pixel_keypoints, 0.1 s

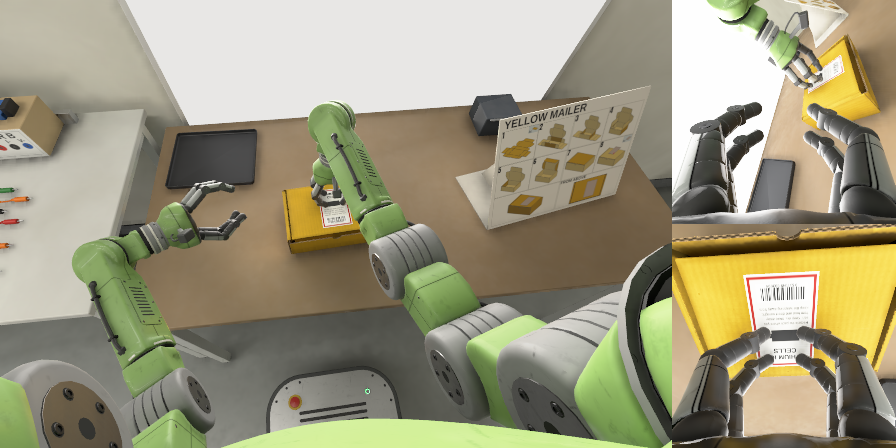R -7 -72 853, 0 49 87, -99 13 -7, 29, tips 19 -22 147, 18 23 147, -18 22 147, -18 -21 147. L -229 -46 716, 75 -45 49, 24 87 42, 50, tips 18 33 147, 18 -33 147, -18 -33 147, -18 33 146. Base. Camera 1536, 0 -50 -87

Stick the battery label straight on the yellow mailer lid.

R497407480508452482486455482t500500500i500500500m500502501r500500499 L341504500402490501388443497t500500500i500500500m500500500r500500500 B500500500
